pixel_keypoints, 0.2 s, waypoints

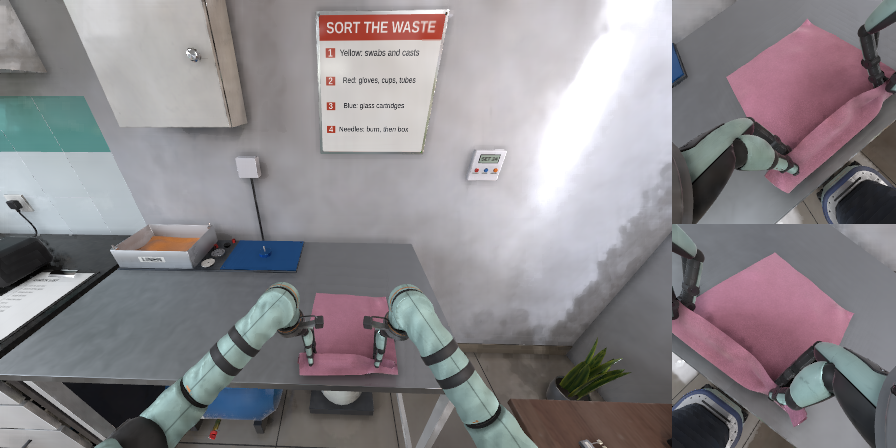R 100 336 554, -23 97 1, 2 -1 100, 0, tips 12 30 105, 14 43 105, 3 43 105. L -62 335 559, 21 98 -1, -8 0 -100, 0, tips 12 -32 106, 19 -45 106, 1 -44 107. Base. Head 1 27. Camera 599, 0 -87 -50

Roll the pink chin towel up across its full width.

R549628536540701519538698506t503518493i502487495m500495497 L465625533474700511475695510t503474490i497517493m503509494 B500499500 E501500
